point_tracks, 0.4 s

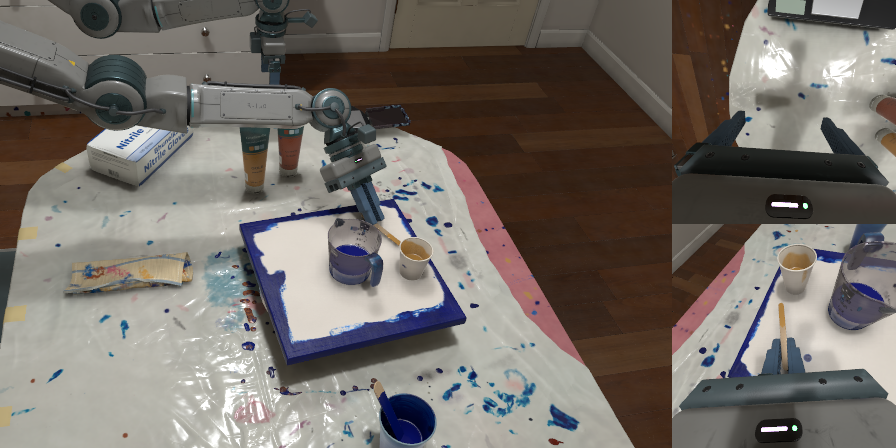R 69 -13 1204, 40 91 12, -74 40 -54, 9. L -152 -329 1513, -10 73 68, 22 68 -70, 110. Camera 1648, 10 -73 -68
0: (346.9, 155.1, 1.190)
1: (378.5, 212.7, 1.212)
2: (367.3, 218.8, 1.197)
10: (270.2, 30.8, 1.431)
11: (272.9, 94.8, 1.467)
12: (264.4, 64.9, 1.558)

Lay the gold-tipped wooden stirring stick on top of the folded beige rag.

0: (346.1, 146.5, 1.178)
1: (376.5, 205.7, 1.198)
2: (368.4, 210.0, 1.187)
10: (269.8, 30.6, 1.431)
11: (272.6, 94.6, 1.466)
12: (264.1, 64.7, 1.557)
